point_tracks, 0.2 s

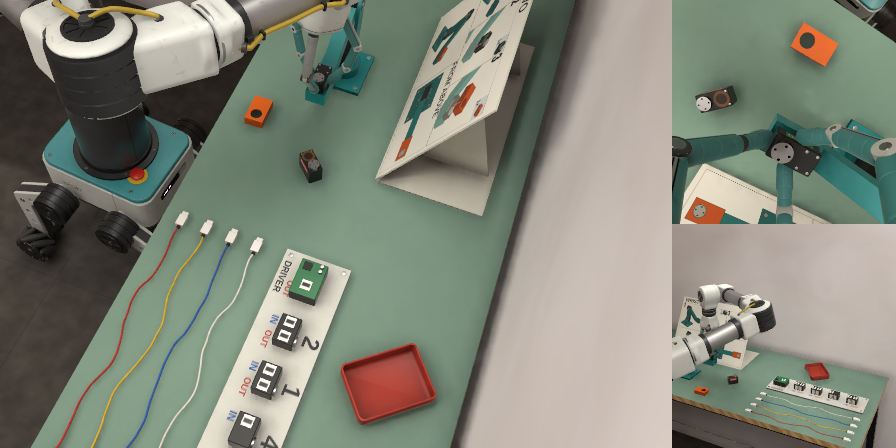R -29 -237 1264, -5 48 87, 34 -81 47, 23, tips 0 -17 199, 16 10 200, -16 10 199. Camera 1095, 6 -51 -86
0: (320.0, 27.4, 1.159)
1: (312.9, 88.5, 1.254)
2: (322.1, 69.5, 1.274)
3: (0.000, -0.017, 0.199)
4: (0.016, 0.010, 0.200)
5: (-0.016, 0.010, 0.199)

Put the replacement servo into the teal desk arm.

0: (320.6, 28.9, 1.162)
1: (314.6, 86.7, 1.260)
2: (320.6, 74.3, 1.274)
3: (0.000, -0.009, 0.197)
4: (-0.008, 0.002, 0.191)
5: (0.008, 0.003, 0.191)
